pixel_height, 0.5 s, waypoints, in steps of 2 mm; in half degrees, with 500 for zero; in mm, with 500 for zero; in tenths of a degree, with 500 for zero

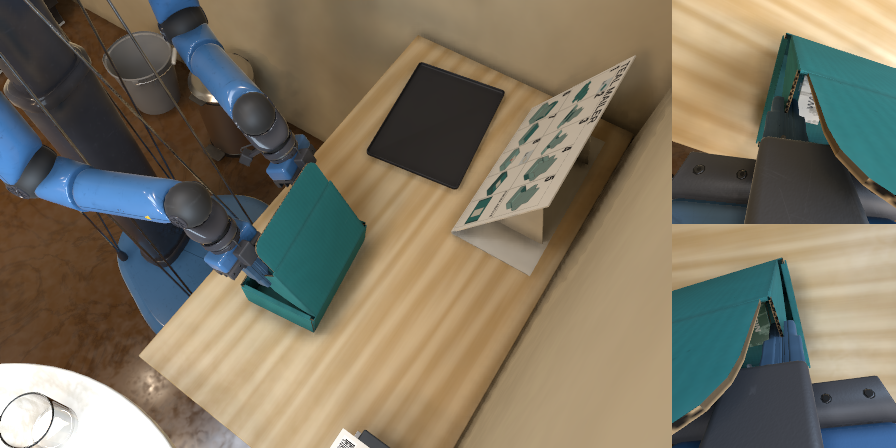R -177 955 397, 43 87 -22, -52 4 -85, 2. L -82 957 583, 44 87 -22, -38 -4 -92, 2. Base. Camera 1912, -4 88 47, 100 4 0

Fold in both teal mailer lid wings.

R261278474496500492501 L313193473496500492501 B500500500
